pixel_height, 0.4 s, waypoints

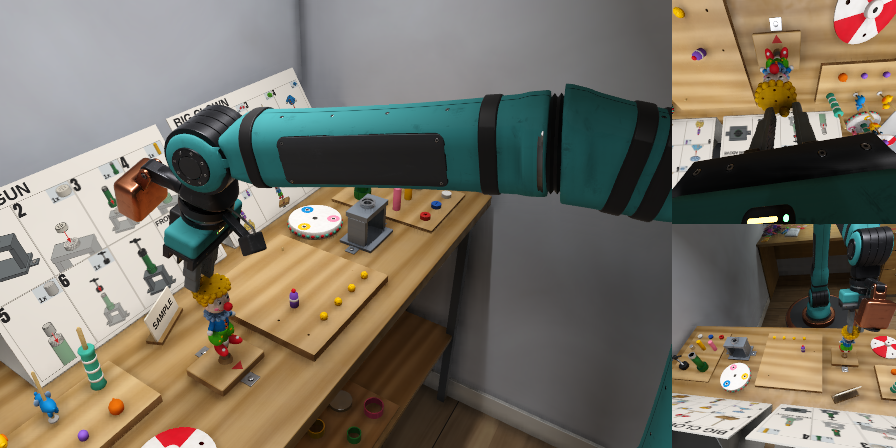R -200 473 605, -24 96 16, -41 5 -91, 24. Camera 645, 0 54 84, 100 1 0

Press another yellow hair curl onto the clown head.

R200268185500500501505
